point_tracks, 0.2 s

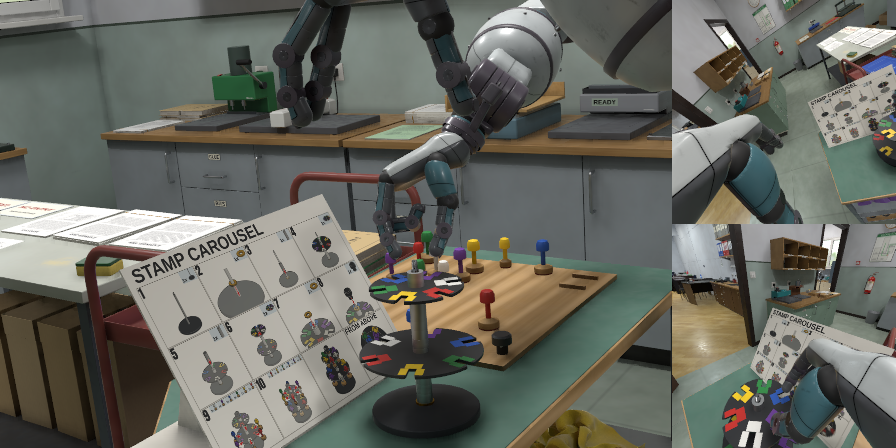R 111 28 1291, 1 97 -26, -99 5 14, 20, tips 21 30 153, 22 87 154, 9 54 92. L 42 -109 815, 10 96 25, 93 0 -38, 119, tips 21 14 152, 30 -130 154, 6 -130 154. Base. Camera 590, -10 -96 -25
0: (412.0, 160.8, 1.322)
1: (429.4, 242.2, 1.288)
2: (400.5, 243.6, 1.294)
3: (0.021, 0.030, 0.153)
4: (0.022, 0.087, 0.154)
5: (0.009, 0.054, 0.092)
10: (370.4, -44.0, 0.785)
11: (460.2, 93.9, 0.789)
12: (309.9, 101.6, 0.841)
13: (0.021, 0.014, 0.152)
14: (0.030, -0.130, 0.154)
15: (0.006, -0.130, 0.154)
base: (0.000, 0.000, 0.000)

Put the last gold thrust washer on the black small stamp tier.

0: (411.9, 160.9, 1.322)
1: (435.6, 242.0, 1.287)
2: (394.4, 244.0, 1.295)
3: (0.021, 0.012, 0.155)
4: (0.021, 0.105, 0.156)
5: (0.009, 0.055, 0.092)
10: (370.3, -43.9, 0.785)
11: (460.1, 94.1, 0.789)
12: (309.8, 101.7, 0.841)
